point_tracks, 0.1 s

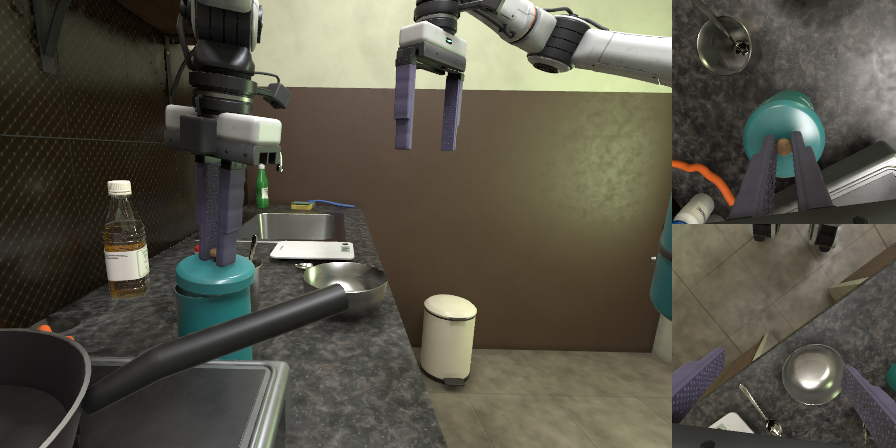R 152 -134 573, -2 98 20, -72 13 -69, 128. L -146 35 425, -13 95 28, 89 24 -39, 17. Camera 281, 2 -98 -20
0: (432.1, 64.7, 0.548)
1: (448.5, 143.4, 0.623)
2: (400.6, 140.6, 0.522)
10: (220.4, 152.9, 0.392)
11: (228.0, 255.0, 0.418)
12: (205.4, 247.1, 0.432)

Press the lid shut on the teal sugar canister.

0: (432.1, 64.7, 0.548)
1: (448.5, 143.4, 0.623)
2: (400.6, 140.7, 0.522)
10: (219.1, 158.3, 0.393)
11: (221.5, 257.7, 0.423)
12: (209.2, 253.2, 0.431)
